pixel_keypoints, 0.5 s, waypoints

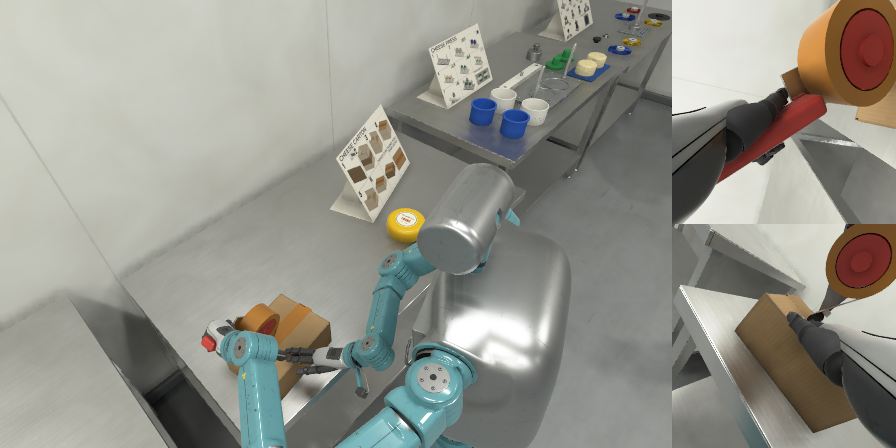R -37 406 1160, -15 66 74, -93 -35 12, 31, tips 55 104 74, 26 144 96, 4 156 99. L -288 301 984, -49 69 53, 47 72 -50, 0, tips 63 -97 78, 21 -40 75, 5 -43 70. Base. Camera 1946, -4 -71 -70

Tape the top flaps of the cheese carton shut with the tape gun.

R491693507492726507478717506t500499501i501499500m501496505 L358705451348749463345737463t501501501i500500494m500498493 B500499500
